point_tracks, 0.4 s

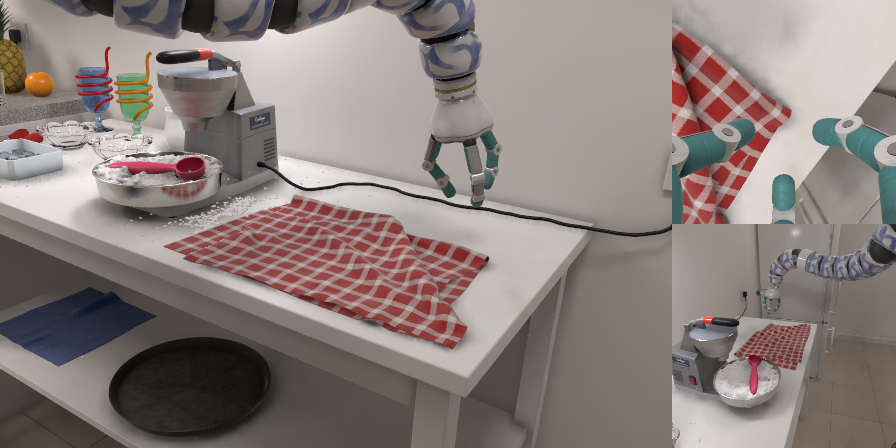R 204 -53 945, 23 87 45, 88 2 -48, 47, tips 0 -32 147, 27 16 147, -27 16 147. Camera 406, 3 -93 -36
0: (458.6, 112.8, 0.891)
1: (448.1, 187.9, 0.961)
2: (491.7, 187.5, 0.929)
3: (0.000, -0.032, 0.147)
4: (0.027, 0.016, 0.147)
5: (-0.027, 0.016, 0.147)

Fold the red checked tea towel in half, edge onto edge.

0: (457.2, 130.3, 0.894)
1: (443.5, 203.3, 0.965)
2: (481.7, 210.7, 0.920)
4: (0.026, 0.015, 0.147)
